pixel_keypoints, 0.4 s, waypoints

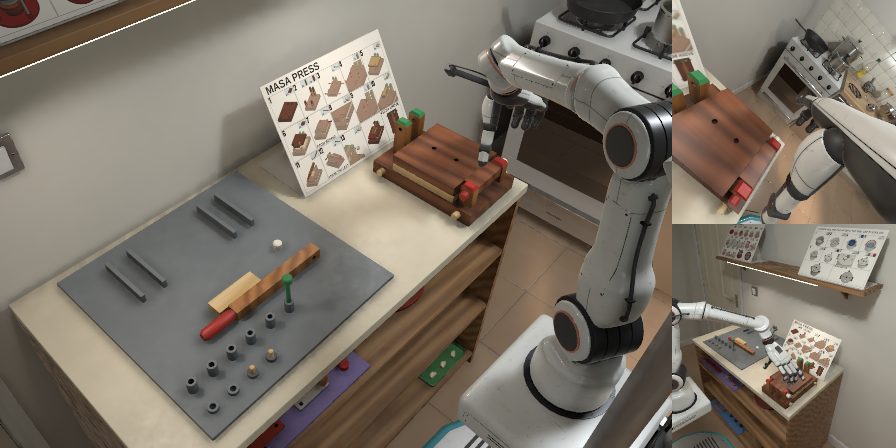R 375 -196 1452, -3 77 64, 54 -53 65, 136, tips 11 -25 171, 38 203 138, 6 163 164, -21 153 154, -45 136 135. Base. Camera 1070, 1 -71 -71

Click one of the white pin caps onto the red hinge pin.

R652324500625411510664369495t500500500i500500500m500508501r499506501l499506500 B500500500
